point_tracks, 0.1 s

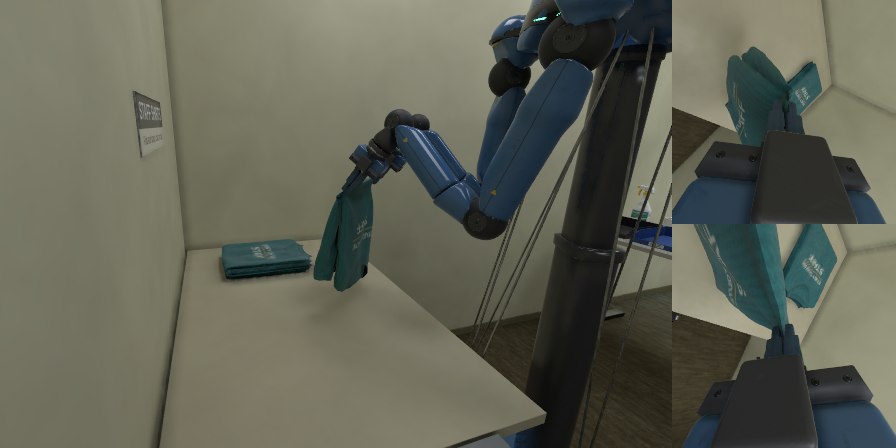R 132 -155 1196, -56 69 45, -72 -68 15, 6. L 37 -102 992, -56 69 45, -72 -68 15, 7. Base. Camera 571, 3 -96 -27
0: (395.6, 150.9, 1.141)
1: (376.0, 180.7, 1.194)
2: (370.5, 175.7, 1.197)
10: (373.4, 154.5, 0.938)
11: (344.3, 184.2, 0.994)
12: (351.2, 190.4, 0.990)
base: (0.000, 0.000, 0.000)

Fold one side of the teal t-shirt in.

0: (395.3, 150.2, 1.143)
1: (375.3, 180.1, 1.190)
2: (370.1, 175.5, 1.193)
10: (379.0, 154.6, 0.933)
11: (349.1, 185.0, 0.983)
12: (355.5, 190.6, 0.981)
